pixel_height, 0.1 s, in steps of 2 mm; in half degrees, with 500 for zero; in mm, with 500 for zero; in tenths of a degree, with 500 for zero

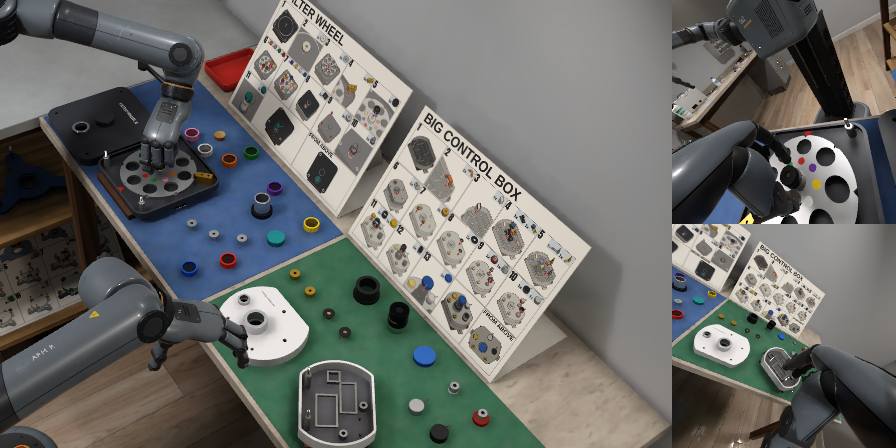R -115 1107 811, 0 100 0, 94 0 35, 96, tips 17 -13 122, 29 106 123, 6 107 125, -18 107 121. L -252 1261 1389, -1 100 0, 27 0 96, 21, tips 17 -21 123, 26 -72 124, 6 -44 75, -13 -40 67. Base. Camera 2180, 6 71 70, 100 -8 0

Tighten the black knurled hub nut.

R195352537500500500500 L159160460500455499501t500500500i500500500m500500499r500500499 B500500500
